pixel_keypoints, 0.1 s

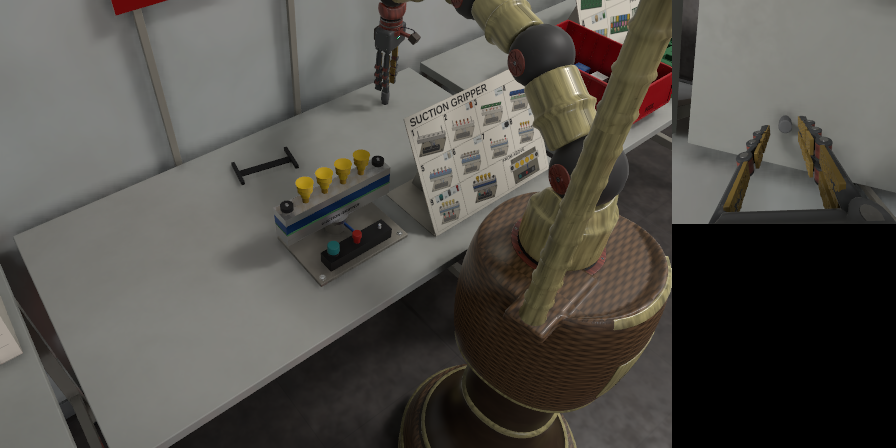R 156 -435 1708, 1 69 72, -58 59 -56, 45. Base. Camera 1018, -1 -69 -72

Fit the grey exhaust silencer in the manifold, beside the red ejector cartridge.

R552232499 B500500500
